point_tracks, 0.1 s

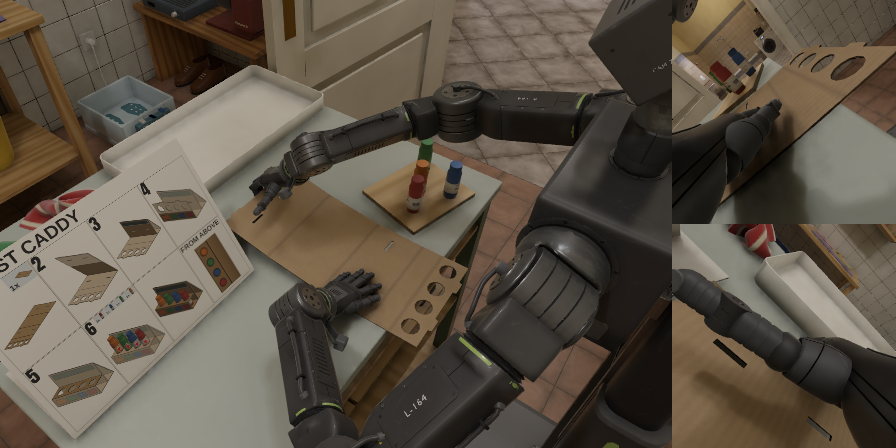R -134 -41 1165, 0 69 72, -83 -41 39, 51, tips 103 6 29, 19 68 88, 4 71 93, -11 67 89, -33 100 74. L 27 180 1025, 13 59 80, -59 69 -41, 25, tips 46 -87 62, 28 -119 84, 2 -131 83, -17 -125 77, -34 -103 71. Base. Camera 838, 1 -69 -72
0: (269.2, 161.8, 1.079)
1: (286.6, 210.7, 1.151)
2: (261.4, 198.0, 1.179)
3: (0.103, 0.006, 0.029)
4: (0.019, 0.068, 0.088)
5: (0.004, 0.071, 0.093)
6: (-0.011, 0.067, 0.089)
7: (-0.033, 0.100, 0.074)
10: (341.6, 285.4, 0.930)
11: (342.4, 325.1, 1.016)
12: (355.9, 307.2, 1.035)
13: (0.046, -0.087, 0.062)
14: (0.028, -0.119, 0.084)
15: (0.002, -0.131, 0.083)
16: (-0.017, -0.125, 0.077)
17: (-0.034, -0.103, 0.071)
base: (0.000, 0.000, 0.000)

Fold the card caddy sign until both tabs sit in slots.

0: (265.7, 158.9, 1.085)
1: (282.8, 207.9, 1.157)
2: (258.1, 195.1, 1.185)
4: (0.019, 0.068, 0.089)
6: (-0.011, 0.066, 0.089)
7: (-0.034, 0.101, 0.073)
10: (333.0, 280.5, 0.939)
11: (334.5, 320.0, 1.025)
12: (346.7, 304.0, 1.043)
14: (0.023, -0.113, 0.089)
15: (0.004, -0.129, 0.086)
16: (-0.017, -0.127, 0.074)
17: (-0.033, -0.104, 0.071)
